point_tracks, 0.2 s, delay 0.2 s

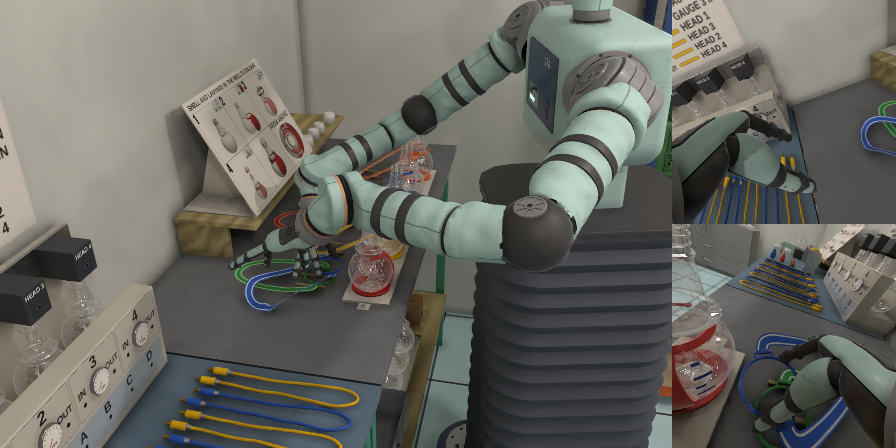R -22 86 1438, 39 89 24, -54 44 -72, 81, tips 10 1 106, 23 81 107, 4 132 82. L -82 70 1111, 2 64 77, 100 -3 -1, 79, tips 17 -10 107, 22 -74 108, 4 -129 85. Base. Camera 1596, -5 -88 -47
0: (302.5, 213.5, 1.409)
1: (337.2, 251.8, 1.474)
2: (311.8, 273.9, 1.401)
3: (0.010, 0.001, 0.106)
4: (0.023, 0.081, 0.107)
5: (0.004, 0.132, 0.082)
10: (279.6, 218.8, 1.018)
11: (315.4, 263.7, 1.111)
12: (256.6, 265.6, 1.111)
13: (0.017, -0.010, 0.107)
14: (0.022, -0.074, 0.108)
15: (0.004, -0.129, 0.085)
base: (0.000, 0.000, 0.000)

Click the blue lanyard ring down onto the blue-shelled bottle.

0: (298.4, 201.3, 1.393)
1: (333.4, 240.8, 1.457)
2: (308.1, 262.1, 1.386)
3: (0.012, 0.011, 0.107)
4: (0.021, 0.077, 0.108)
5: (0.003, 0.132, 0.082)
10: (279.7, 218.7, 1.018)
11: (315.5, 263.6, 1.111)
12: (256.8, 265.5, 1.111)
